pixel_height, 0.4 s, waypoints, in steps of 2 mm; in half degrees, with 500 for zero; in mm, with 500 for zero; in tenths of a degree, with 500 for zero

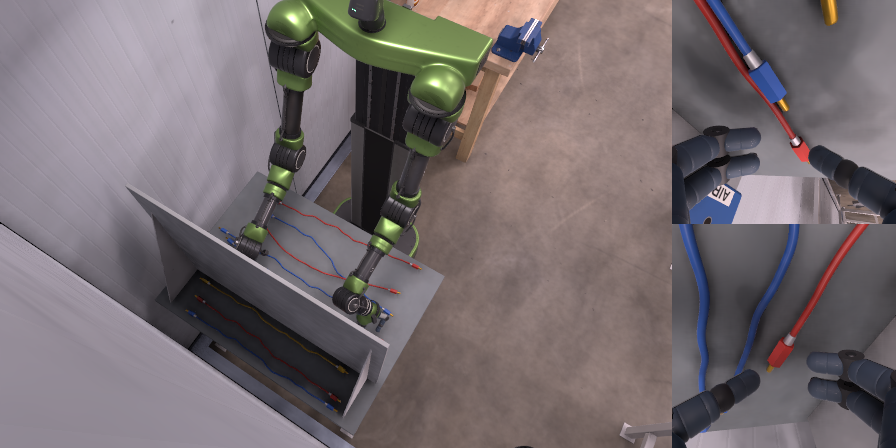R -419 1815 702, -39 91 -10, -16 -17 -97, 36, tips 0 -27 129, 12 26 130, -12 26 130. L 76 1816 403, 11 88 -46, 85 15 50, 37, tips 0 28 130, 12 -26 131, -12 -26 131. Base. Camera 2692, -3 91 42, 100 3 0

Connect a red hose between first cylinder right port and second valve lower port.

R241258438497510487499t500501500i500500500m500500500 L376340439517483515499t500500500m500500500 B500500500
